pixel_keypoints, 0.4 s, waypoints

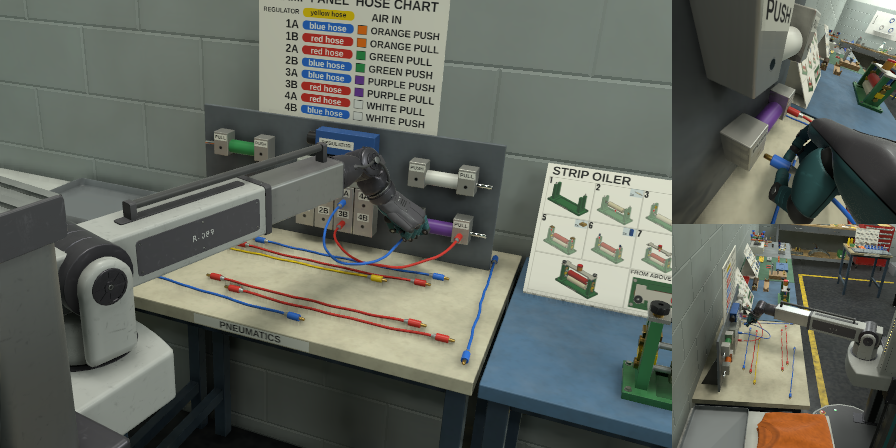R 165 31 1625, 1 71 70, 94 24 -26, 0, tips 19 36 104, 19 59 104, 7 32 69, -8 28 63, -17 31 55. Base. Camera 719, 4 -92 -38

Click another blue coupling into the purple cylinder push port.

R573462503564515505575519504t501512493i503487492m500500500r500500499l501500501 B500500500
